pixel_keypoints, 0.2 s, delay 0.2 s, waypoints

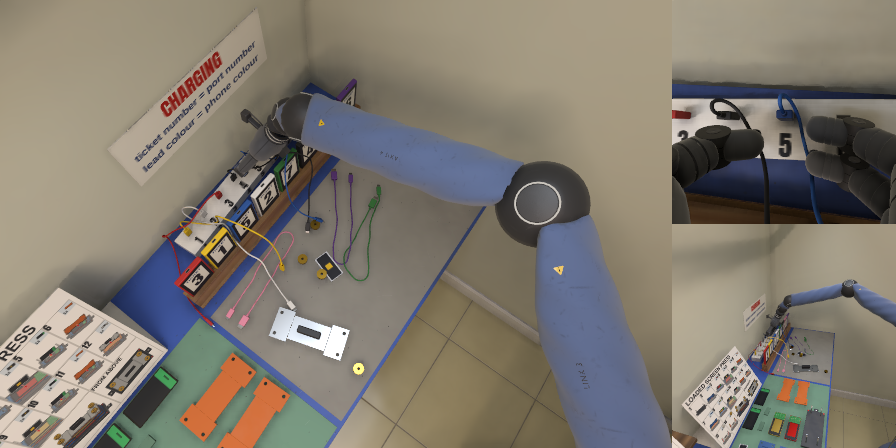R -210 -168 1117, -45 19 87, 55 -71 44, 33, tips 0 -27 159, 15 26 160, -15 29 160. Base. Camera 1880, 1 -35 -94

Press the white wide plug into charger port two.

R435366474413405475428382478t500500500i500500500m500498500 B500500500
